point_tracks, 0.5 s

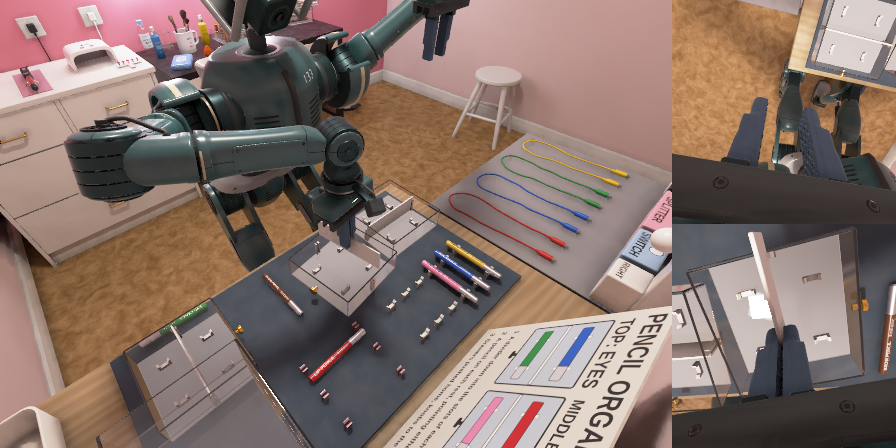R 21 30 658, 8 74 67, -66 54 -52, 2. L 199 -350 696, 3 71 70, -76 47 -45, 28. Base. Camera 599, -3 -71 -70
0: (342.1, 188.0, 0.578)
1: (349.7, 235.6, 0.664)
2: (342.4, 242.0, 0.652)
10: (445.0, -21.8, 0.612)
11: (425.7, 53.1, 0.685)
12: (440.8, 47.2, 0.707)
base: (0.000, 0.000, 0.000)

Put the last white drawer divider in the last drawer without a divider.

0: (339.3, 192.2, 0.591)
1: (346.9, 238.5, 0.676)
2: (340.2, 244.4, 0.666)
10: (445.0, -21.7, 0.612)
11: (425.7, 53.1, 0.685)
12: (440.8, 47.3, 0.707)
